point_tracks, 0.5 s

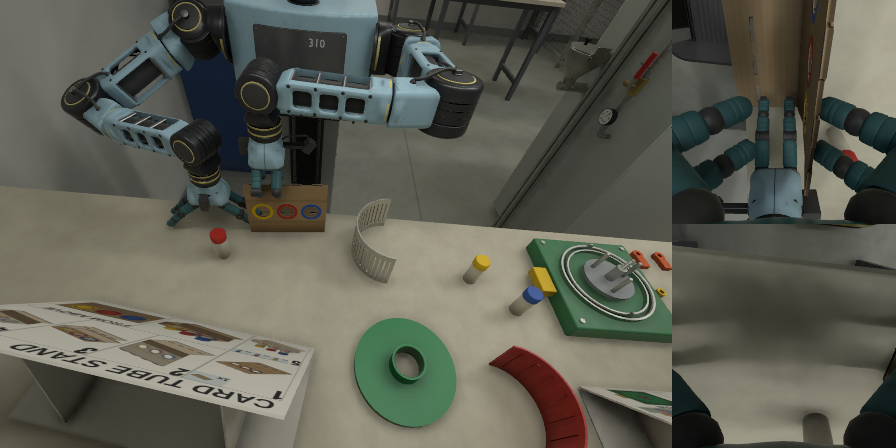R -282 -5 737, -12 65 75, 99 3 14, 112, tips 18 -95 113, 19 95 112, -19 95 113, -19 -94 113. L -138 -73 659, -9 66 75, 6 75 -66, 40, tips 18 28 112, 19 -28 113, -19 -28 112, -19 28 112. Base. Camera 574, 8 -65 -75
0: (206.2, 182.7, 0.647)
1: (186.5, 219.9, 0.728)
2: (244.5, 221.5, 0.746)
3: (0.018, -0.095, 0.113)
4: (0.019, 0.095, 0.112)
5: (-0.019, 0.095, 0.113)
6: (-0.019, -0.094, 0.113)
10: (264.9, 139.9, 0.569)
11: (268.5, 198.6, 0.639)
12: (270.6, 179.3, 0.679)
13: (0.018, 0.028, 0.112)
14: (0.019, -0.028, 0.113)
15: (-0.019, -0.028, 0.112)
16: (-0.019, 0.028, 0.112)
base: (0.000, 0.000, 0.000)

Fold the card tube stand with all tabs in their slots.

0: (207.9, 183.9, 0.650)
1: (186.3, 220.2, 0.729)
2: (244.4, 222.7, 0.750)
3: (0.018, -0.094, 0.113)
4: (0.019, 0.092, 0.114)
5: (-0.019, 0.094, 0.113)
6: (-0.019, -0.093, 0.113)
10: (265.4, 132.5, 0.585)
11: (268.9, 190.3, 0.656)
12: (271.0, 171.9, 0.695)
13: (0.019, 0.028, 0.112)
